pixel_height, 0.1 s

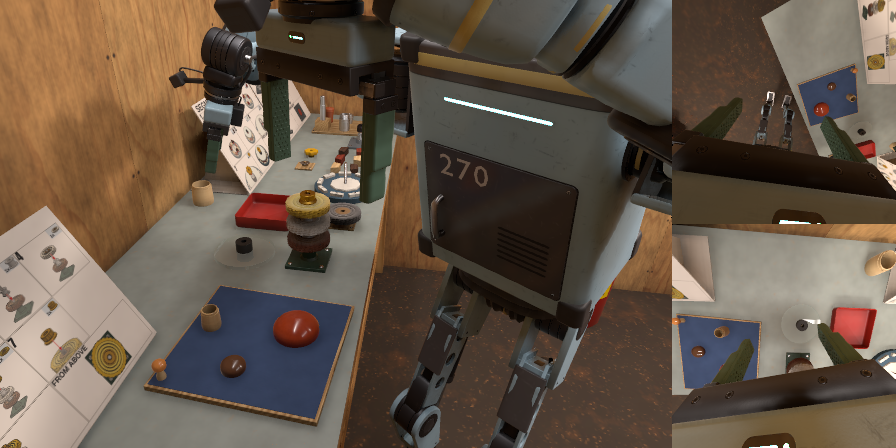R -244 353 910, -25 96 9, -9 -11 99, 90. L -11 160 390, 0 100 0, -69 0 73, 110. Base. Camera 638, 0 49 87, 100 -1 0

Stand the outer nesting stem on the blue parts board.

R212158258500518508500 L321164479 B500500500
